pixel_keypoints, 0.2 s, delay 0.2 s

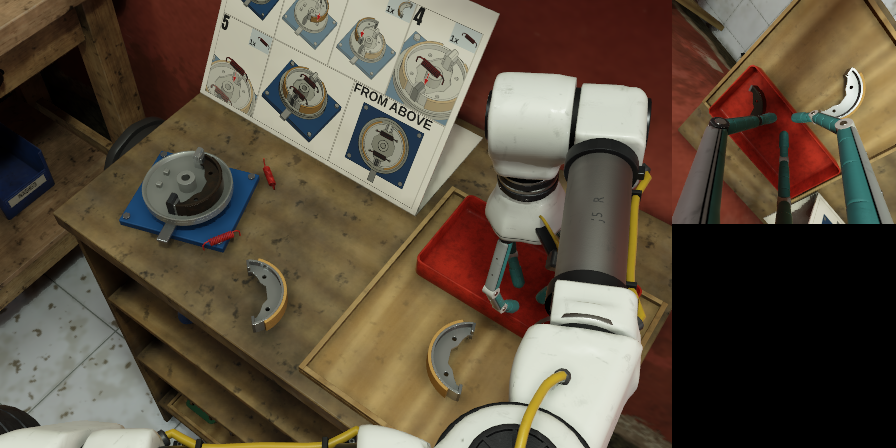R 229 84 904, 18 63 76, -94 -13 32, 26, tips 0 -19 200, 17 10 200, -16 9 200. Base. Camera 858, 0 -59 -81

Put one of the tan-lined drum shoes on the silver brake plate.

R596561471624656473583645475t500500500i500500500m500500500 B500500500
